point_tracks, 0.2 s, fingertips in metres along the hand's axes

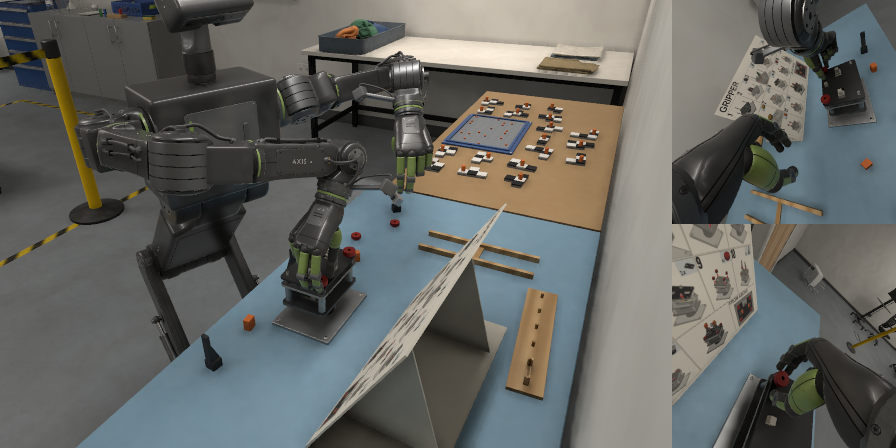R -25 99 926, 1 87 50, -53 43 -73, 30, tips 16 25 124, 25 70 125, 6 71 126, -10 40 60, -22 40 55. L 142 -87 1070, 3 87 49, -2 -49 87, 30, tips 16 -24 124, 23 -69 126, 6 -69 126, -9 -40 66, -21 -39 60. Base. Camera 673, -2 -87 -50
0: (319.5, 219.8, 0.867)
1: (328.8, 270.0, 0.945)
2: (313.6, 283.9, 0.908)
3 thumb: (0.016, 0.025, 0.124)
4 index: (0.025, 0.070, 0.125)
5 middle: (0.006, 0.071, 0.126)
6 ring: (-0.010, 0.040, 0.060)
7 little: (-0.022, 0.040, 0.055)
10: (404.2, 127.2, 1.012)
11: (400.3, 176.9, 1.092)
12: (403.5, 186.8, 1.049)
13 thumb: (0.016, -0.024, 0.124)
14 index: (0.023, -0.069, 0.126)
15 middle: (0.006, -0.069, 0.126)
16 ring: (-0.009, -0.040, 0.066)
17 little: (-0.021, -0.039, 0.060)
base: (0.000, 0.000, 0.000)

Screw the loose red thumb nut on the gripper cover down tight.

0: (319.7, 220.0, 0.867)
1: (329.1, 270.1, 0.945)
2: (313.9, 284.0, 0.908)
3 thumb: (0.016, 0.024, 0.125)
4 index: (0.024, 0.069, 0.126)
5 middle: (0.006, 0.070, 0.125)
6 ring: (-0.010, 0.041, 0.064)
7 little: (-0.021, 0.038, 0.058)
10: (404.4, 127.4, 1.011)
11: (400.5, 177.2, 1.092)
12: (403.6, 186.9, 1.049)
13 thumb: (0.016, -0.025, 0.124)
15 middle: (0.006, -0.069, 0.125)
16 ring: (-0.010, -0.039, 0.065)
17 little: (-0.021, -0.039, 0.059)
